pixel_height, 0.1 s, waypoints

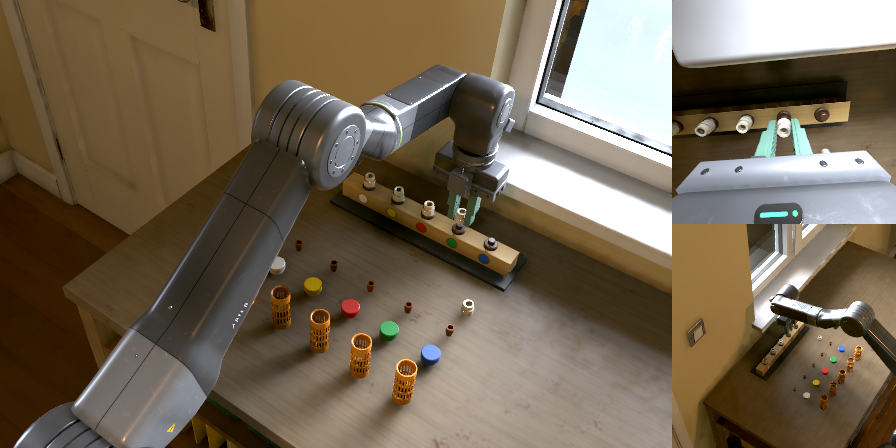R 237 861 903, 0 100 -1, 81 0 -58, 20. Base. Camera 940, 2 70 71, 100 -3 0

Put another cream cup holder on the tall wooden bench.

R460212085501501500495 B500500500
